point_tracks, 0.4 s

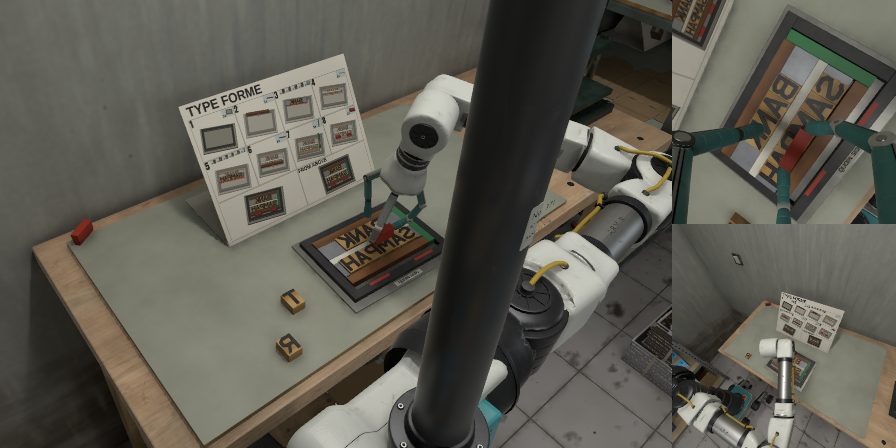R 86 3 1130, -22 57 79, 59 72 -35, 53, tips 0 -32 200, 29 17 200, -29 16 200. Base. Camera 854, 5 -74 -67
0: (396.1, 187.5, 1.034)
1: (366.6, 211.3, 1.142)
2: (389.1, 237.6, 1.117)
3: (0.000, -0.032, 0.200)
4: (0.029, 0.017, 0.200)
5: (-0.029, 0.016, 0.200)
base: (0.000, 0.000, 0.000)

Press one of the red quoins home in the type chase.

0: (433.9, 189.8, 1.050)
1: (404.8, 215.4, 1.157)
2: (422.3, 236.3, 1.136)
4: (0.014, 0.013, 0.197)
5: (-0.015, 0.015, 0.196)
